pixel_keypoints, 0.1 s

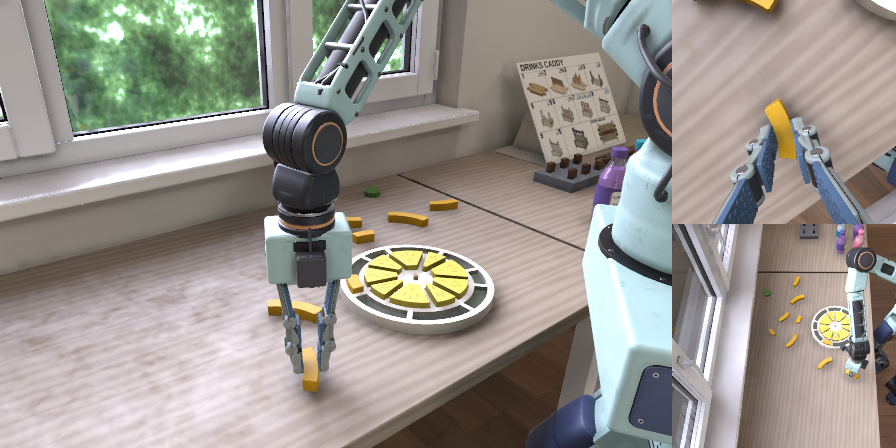R -33 165 659, 0 91 42, 99 -6 13, 19. Base. Camera 466, 0 -91 -42

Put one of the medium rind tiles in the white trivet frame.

R475536489464663490490660489 B500500500
